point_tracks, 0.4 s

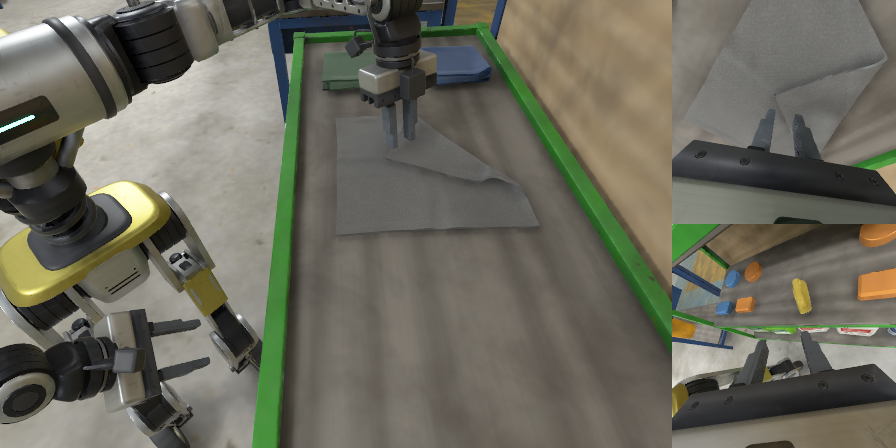R -207 176 570, 60 6 80, 36 87 -33, 46. L 107 -146 646, 14 76 63, 85 -42 31, 26. Camera 1449, -4 -66 -75
0: (106.1, 361.9, 0.474)
1: (188.5, 321.6, 0.581)
2: (199.1, 365.8, 0.559)
10: (396.5, 60.8, 0.570)
11: (410.6, 130.1, 0.653)
12: (388.5, 139.7, 0.639)

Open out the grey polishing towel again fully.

0: (106.2, 361.9, 0.474)
1: (188.5, 321.6, 0.581)
2: (199.2, 365.8, 0.559)
10: (393.6, 80.1, 0.599)
11: (408.4, 144.3, 0.681)
12: (387.8, 154.2, 0.666)
